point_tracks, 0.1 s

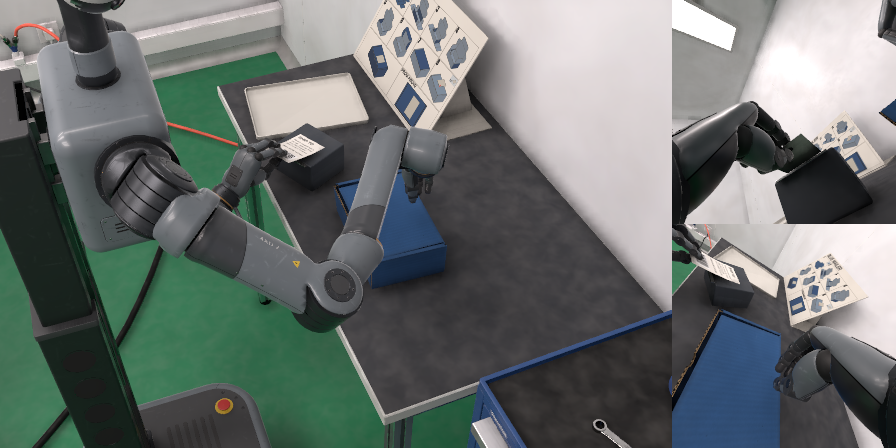R 153 -63 1663, 2 71 70, 8 -70 71, 6, tips 17 36 123, 25 58 124, 6 58 125, -14 58 121. L -124 -150 1822, 67 -37 65, -12 81 58, 0, tips 17 -42 123, 24 -54 124, 6 -53 124, -13 -42 57. Base. Camera 1271, -2 -71 -70
0: (414.5, 144.4, 1.579)
1: (411.7, 195.6, 1.654)
2: (411.9, 186.9, 1.672)
3: (0.017, 0.036, 0.123)
4: (0.025, 0.058, 0.124)
5: (0.006, 0.058, 0.125)
6: (-0.014, 0.058, 0.121)
10: (237.4, 172.4, 1.744)
11: (277.8, 158.3, 1.827)
12: (278.5, 150.5, 1.816)
13: (0.017, -0.042, 0.123)
14: (0.024, -0.054, 0.124)
15: (0.006, -0.053, 0.124)
16: (-0.013, -0.042, 0.057)
base: (0.000, 0.000, 0.000)

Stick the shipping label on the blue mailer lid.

0: (414.5, 144.5, 1.579)
1: (411.6, 195.8, 1.654)
2: (411.9, 187.0, 1.672)
4: (0.024, 0.058, 0.125)
10: (236.5, 171.2, 1.739)
11: (277.0, 157.1, 1.823)
12: (277.7, 149.3, 1.811)
13: (0.019, -0.056, 0.117)
14: (0.023, -0.044, 0.121)
15: (0.006, -0.046, 0.120)
16: (-0.013, -0.041, 0.057)
